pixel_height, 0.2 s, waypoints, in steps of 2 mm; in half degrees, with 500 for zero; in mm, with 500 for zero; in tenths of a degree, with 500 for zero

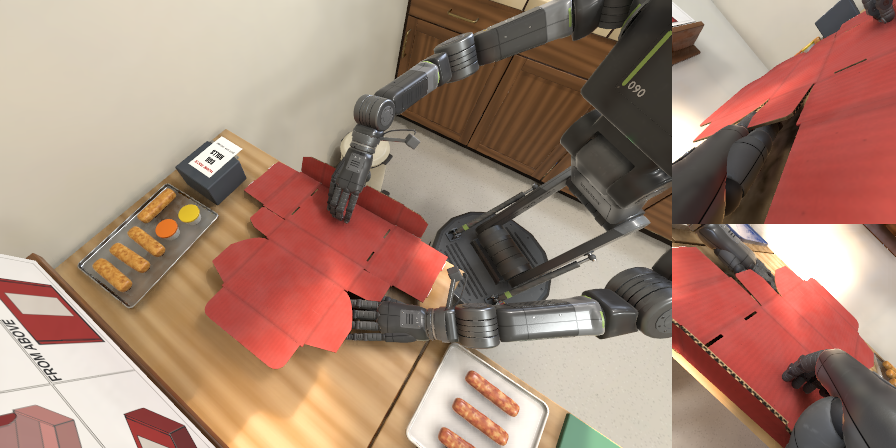R 37 659 417, -7 99 -14, -42 -16 -89, 85, tips 15 -3 124, 21 97 125, 4 96 125, -12 98 121, -28 96 106. L 79 718 146, -42 91 5, 90 42 -11, 29, tips 56 -104 75, 27 -144 96, 4 -152 104, -18 -145 98, -40 -123 85. Base. Camera 1539, -1 88 48, 100 1 0

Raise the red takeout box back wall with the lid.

R351207432499500501501t500500500i500500500m500501500r500500500l500502500 L372318410500500500499t500499500i500500501m500498497r500500500l500500500
